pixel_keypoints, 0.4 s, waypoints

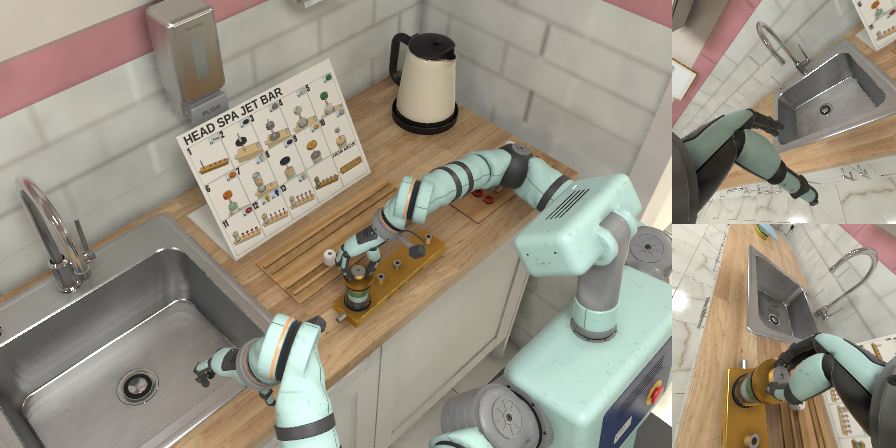R 45 93 1274, 2 69 73, -100 6 -2, 20, tips 13 24 104, 20 55 105, 5 57 105. L -139 235 940, 0 68 73, 93 27 -26, 81, tips 13 10 103, 18 -89 104, 3 -90 105. Base. Camera 1118, -1 -68 -73

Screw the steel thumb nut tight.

R522506500526575495517564505t501512497i499494498m500490497 L392674500434761500372725500 B500500500
